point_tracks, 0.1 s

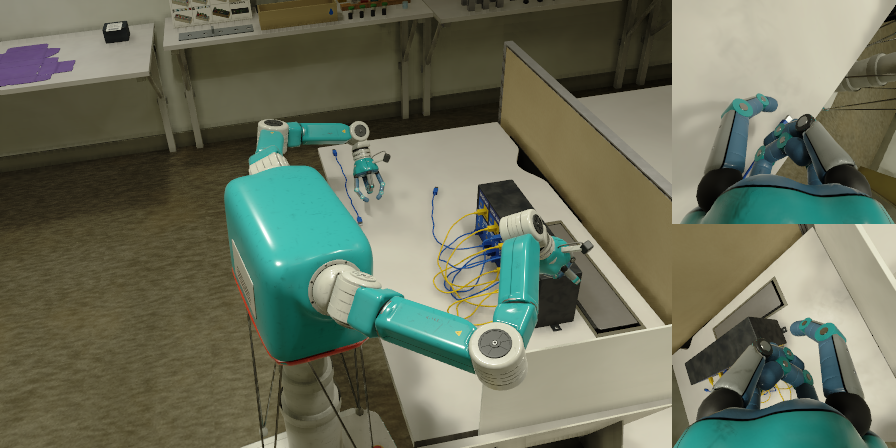R 509 108 1504, 65 46 61, -67 72 17, 0, tips 0 18 95, 18 0 123, 0 -16 67, -18 0 123. L 116 -86 2213, 23 97 -7, 17 -11 -98, 0, tips 0 -18 96, 19 0 123, 0 16 67, -18 0 123. Base. Camera 2014, -7 -81 -58
0: (542.3, 248.5, 1.431)
1: (571.1, 269.2, 1.502)
2: (564.4, 275.7, 1.506)
3: (0.000, 0.018, 0.095)
4: (0.018, 0.000, 0.123)
5: (0.000, -0.016, 0.067)
6: (-0.018, 0.000, 0.123)
10: (362.3, 160.5, 2.222)
11: (371.9, 195.9, 2.203)
12: (370.5, 196.9, 2.223)
13: (0.000, -0.018, 0.096)
14: (0.019, 0.000, 0.123)
15: (0.000, 0.016, 0.067)
16: (-0.018, 0.000, 0.123)
base: (0.000, 0.000, 0.000)

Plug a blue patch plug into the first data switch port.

0: (542.4, 248.5, 1.431)
1: (571.2, 269.2, 1.502)
2: (564.5, 275.7, 1.506)
3: (0.000, 0.024, 0.085)
5: (0.000, -0.016, 0.076)
10: (354.2, 160.2, 2.259)
11: (360.5, 195.7, 2.240)
12: (359.7, 196.5, 2.260)
13: (0.000, -0.023, 0.085)
14: (0.018, 0.000, 0.123)
15: (0.000, 0.016, 0.075)
